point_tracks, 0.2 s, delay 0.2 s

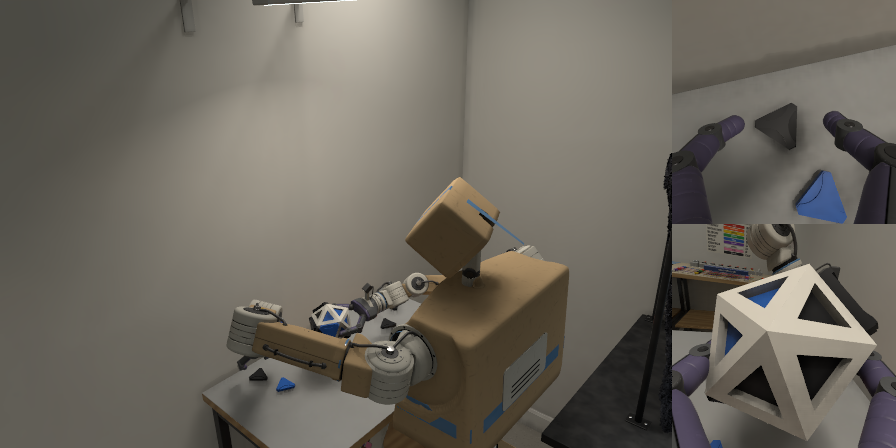R -10 287 1571, -82 29 -49, -57 -39 73, 87, tips 0 -52 145, 0 51 146. L -227 395 1583, -21 54 81, 84 -32 43, 66, tips 0 41 146, 0 -41 146. Base. Camera 1020, -5 -92 -38
0: (364.6, 307.4, 1.630)
1: (342.0, 332.5, 1.533)
2: (321.2, 313.2, 1.610)
3: (0.000, -0.052, 0.145)
4: (0.000, 0.051, 0.146)
10: (261.0, 344.3, 1.485)
11: (270.1, 352.8, 1.602)
12: (243.2, 365.7, 1.564)
13: (0.000, 0.041, 0.146)
14: (0.000, -0.041, 0.146)
base: (0.000, 0.000, 0.000)

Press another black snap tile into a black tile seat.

0: (363.8, 309.3, 1.639)
1: (341.0, 329.2, 1.538)
2: (322.2, 315.7, 1.608)
3: (0.000, -0.022, 0.144)
4: (0.000, 0.002, 0.135)
10: (262.0, 352.6, 1.497)
11: (269.8, 361.6, 1.613)
12: (241.7, 370.7, 1.577)
